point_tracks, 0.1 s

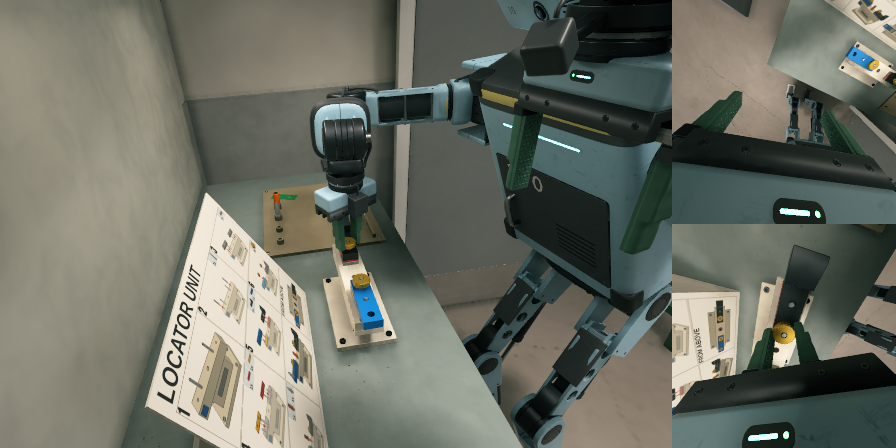R 24 32 776, 5 85 52, 80 -35 49, 28. L 203 -19 338, 6 86 51, -36 -46 81, 110. Base. Camera 1407, -5 -86 -51
0: (344.7, 184.9, 0.713)
1: (337.3, 243.9, 0.764)
2: (356.3, 234.8, 0.788)
10: (611.6, 51.1, 0.276)
11: (514.1, 174.0, 0.390)
12: (644.4, 238.1, 0.285)
base: (0.000, 0.000, 0.000)

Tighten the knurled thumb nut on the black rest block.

0: (345.0, 184.6, 0.714)
1: (342.3, 240.3, 0.773)
2: (351.6, 238.1, 0.779)
10: (611.9, 51.0, 0.276)
11: (514.3, 173.9, 0.390)
12: (644.7, 238.1, 0.285)
